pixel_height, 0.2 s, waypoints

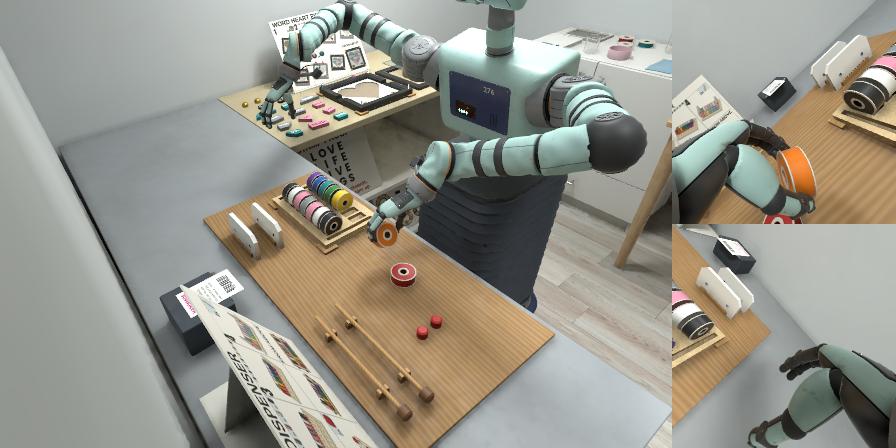R -188 523 1152, 0 100 0, -80 0 -60, 68, tips 13 -1 105, 20 80 105, 6 79 105. L 72 612 735, -18 98 5, 86 13 49, 50, tips 13 -7 105, 20 -70 105, 6 -70 105. Base. Camera 704, -4 62 78, 100 6 0

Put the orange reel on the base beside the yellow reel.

R280119182500500500499t500501500i500500500m500501500 L366210093531498520485t500487499i500506500m500506499 B500500500
